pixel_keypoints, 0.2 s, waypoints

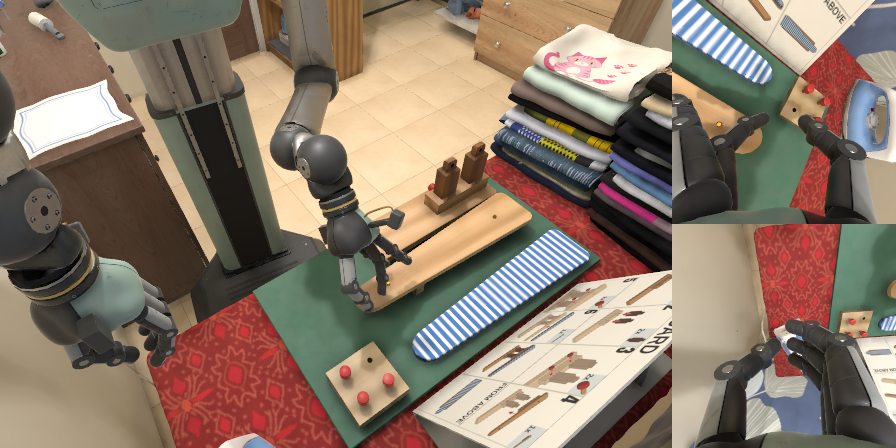R -225 140 472, 7 64 77, 83 -46 31, 6, tips 0 -13 145, 23 11 146, 0 11 146, -23 11 146. L 62 115 680, 36 91 21, -51 38 -77, 33, tips 0 26 145, 23 -101 131, 0 -25 147, -23 -100 131. Camera 730, -6 -64 -76

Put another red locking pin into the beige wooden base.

R248601500291691498317670501t500500500i500501501m500501501r500501501 L511532448526648463540616471t500501500i500497497m500500500r500497497
